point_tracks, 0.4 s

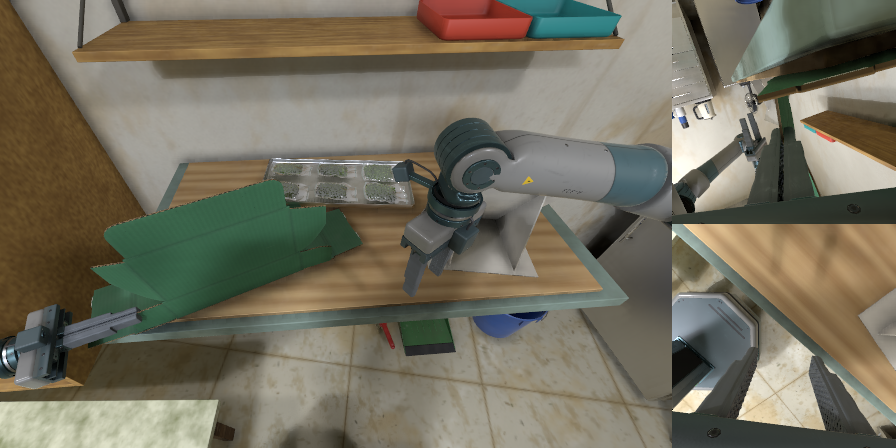R 160 98 542, 0 69 72, 79 -44 43, 61. L -392 178 573, 92 -28 27, -39 -74 55, 2. Base. Head 0 46. Camera 1437, 0 -69 -72
0: (439.3, 232.6, 0.456)
1: (407.2, 288.5, 0.525)
2: (436.8, 265.6, 0.559)
10: (59.1, 339.4, 0.541)
11: (131.8, 310.3, 0.579)
12: (131.9, 320.6, 0.567)
base: (0.000, 0.000, 0.000)
head: (-0.002, 0.802)

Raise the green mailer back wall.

0: (439.0, 232.4, 0.456)
1: (407.0, 288.3, 0.525)
2: (436.5, 265.4, 0.560)
10: (60.1, 342.7, 0.540)
11: (132.4, 308.0, 0.582)
12: (133.9, 329.4, 0.562)
